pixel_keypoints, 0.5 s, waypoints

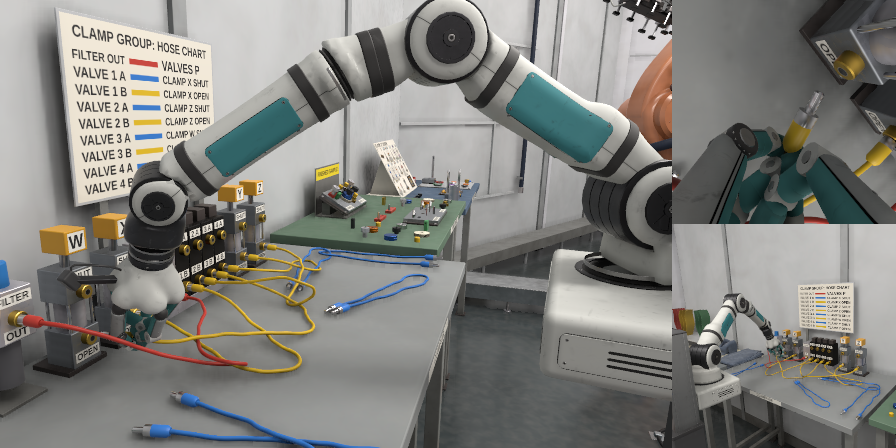R -297 179 762, -27 87 41, 45 -27 85, 9, tips 0 -3 140, -20 7 93, 15 21 146, 4 7 149, 13 5 125. Base. Camera 393, 1 -98 -22

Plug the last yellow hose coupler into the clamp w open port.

R305579496294684501308674494t500509493i500500500m500500500r500496498l501496502 B500500500
